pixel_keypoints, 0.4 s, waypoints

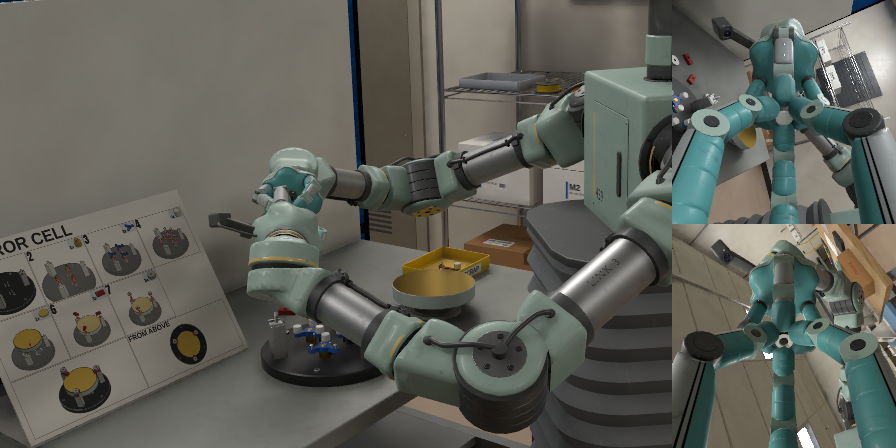R -65 -14 1359, 2 27 -96, 95 31 10, 10, tips 0 -13 146, 11 6 146, -11 6 146. L -65 -9 1342, -2 -27 96, -19 -94 -27, 10, tips 0 13 146, 11 -6 147, -11 -7 147. Base. Camera 647, -6 -96 -27

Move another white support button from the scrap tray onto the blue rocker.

R455453500440478500466491500t500495500i504503500m497502500 L450526500451478501454499499t500496498i493504497m508505496 B500500500
